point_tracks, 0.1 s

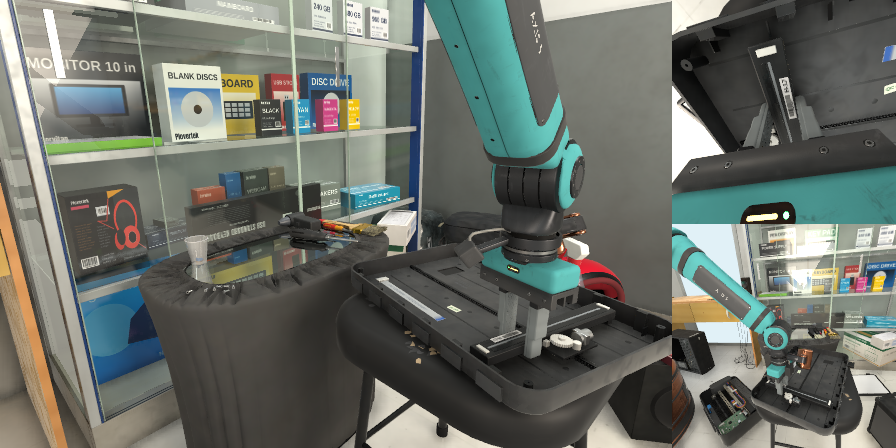R 246 155 541, 3 96 27, -43 -23 87, 31. Camera 785, -3 -96 -27
0: (527.2, 254.4, 0.508)
1: (534.9, 348.2, 0.518)
2: (503.4, 329.8, 0.563)

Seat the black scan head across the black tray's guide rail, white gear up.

0: (527.5, 256.8, 0.509)
1: (532.0, 348.5, 0.523)
2: (506.7, 333.5, 0.559)
